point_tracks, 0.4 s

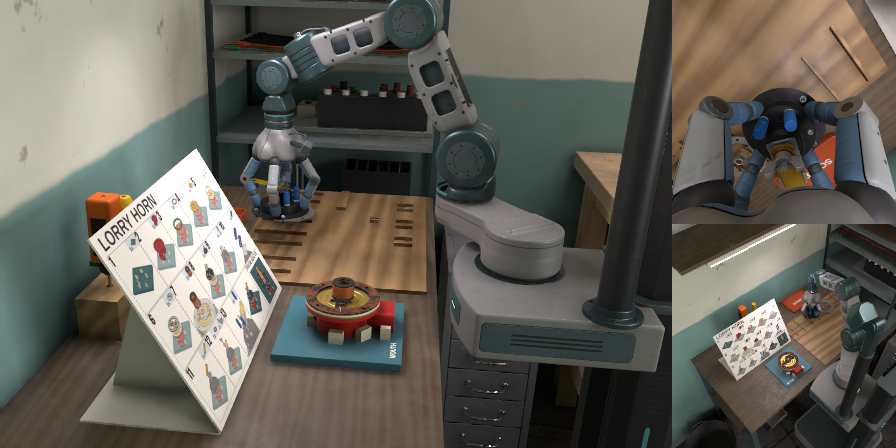R -117 -49 1449, -1 94 35, -99 -5 11, 77, tips 0 -48 157, 48 0 157, 0 48 157, -49 0 157. Base. Camera 582, 2 -93 -36
0: (278.5, 144.2, 1.407)
1: (302.3, 201.0, 1.443)
2: (256.8, 198.7, 1.454)
3: (0.000, -0.048, 0.157)
4: (0.048, 0.000, 0.157)
5: (0.000, 0.048, 0.157)
6: (-0.049, 0.000, 0.157)
base: (0.000, 0.000, 0.000)

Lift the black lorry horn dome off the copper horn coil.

0: (276.7, 157.3, 1.430)
1: (296.1, 212.9, 1.468)
2: (258.3, 210.1, 1.478)
3: (0.000, -0.014, 0.144)
4: (-0.002, 0.000, 0.133)
5: (-0.001, -0.002, 0.132)
6: (0.001, -0.001, 0.133)
